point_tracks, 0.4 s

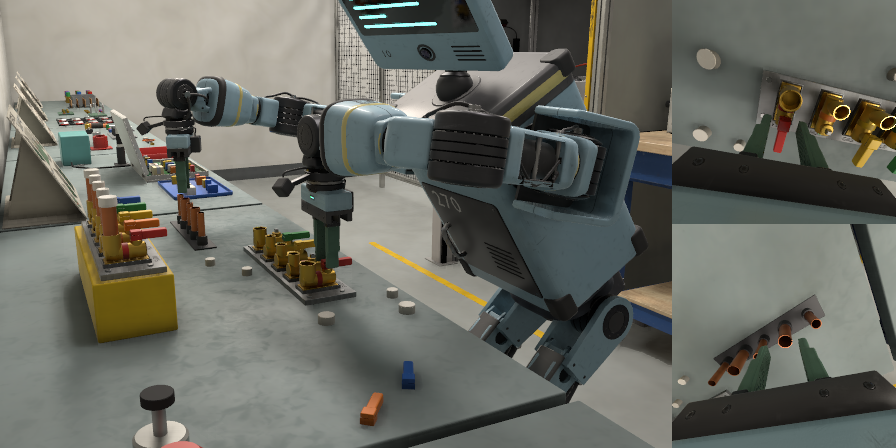R -352 -89 1575, 2 97 25, -9 -25 97, 40. L -16 57 1163, 1 97 25, -41 -22 89, 36. Base. Camera 408, -1 -97 -25
0: (178.8, 132.4, 1.545)
1: (181.0, 187.0, 1.546)
2: (184.4, 182.0, 1.604)
10: (324.5, 187.1, 1.133)
11: (319.4, 252.0, 1.188)
12: (332.3, 260.6, 1.138)
base: (0.000, 0.000, 0.000)

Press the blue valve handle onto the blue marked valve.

0: (178.9, 132.3, 1.545)
1: (181.2, 186.9, 1.546)
2: (184.5, 181.9, 1.604)
10: (330.4, 172.4, 1.096)
11: (324.2, 240.2, 1.150)
12: (338.8, 248.4, 1.102)
